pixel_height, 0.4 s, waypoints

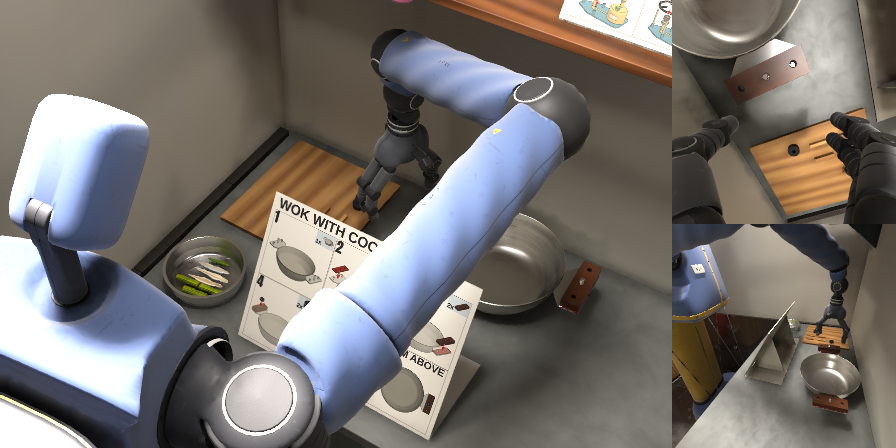R 106 1424 1410, 0 100 0, -86 0 -51, 121, tips 0 -72 177, 15 71 178, -15 71 178. Base. Camera 1549, -1 73 68, 100 1 0

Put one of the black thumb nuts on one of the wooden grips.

R382188112501554500501t500500500i500500500m500500500 B500500500
